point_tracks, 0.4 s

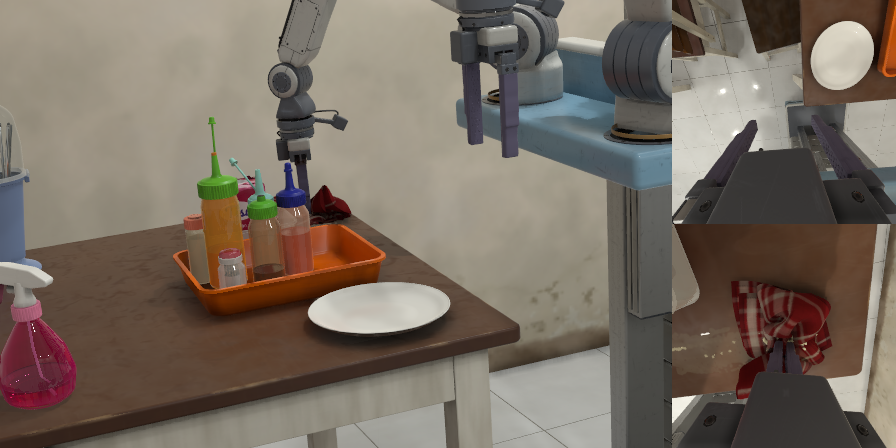R -55 -30 2094, 11 96 27, -7 -26 96, 4. L 187 -100 1342, 8 96 27, -33 -23 92, 80. Camera 1316, -8 -96 -28
0: (297.6, 144.3, 2.062)
1: (305.7, 208.4, 2.083)
2: (305.1, 205.3, 2.106)
10: (486.3, 39.0, 1.309)
11: (472.6, 132.7, 1.388)
12: (510.7, 146.5, 1.296)

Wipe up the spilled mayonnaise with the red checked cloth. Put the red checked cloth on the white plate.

0: (303.7, 150.0, 2.025)
1: (312.4, 215.1, 2.046)
2: (311.9, 212.4, 2.066)
10: (486.2, 39.1, 1.309)
11: (472.5, 132.9, 1.388)
12: (510.6, 146.7, 1.296)
